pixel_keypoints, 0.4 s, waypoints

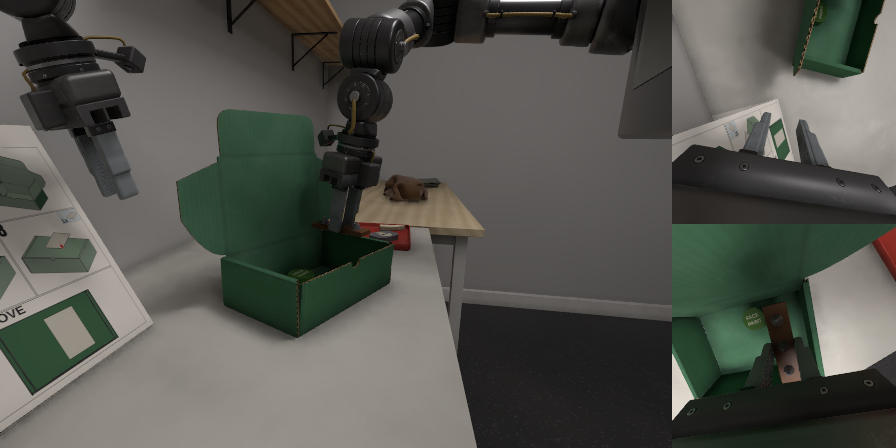R 11 -2 647, -17 94 31, 61 -14 78, 29. L -259 -45 436, 18 90 40, 79 11 -61, 36. Base. Camera 1052, 1 -97 -22

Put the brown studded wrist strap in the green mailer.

R517420509497522513512516506 L234283500 B500500500
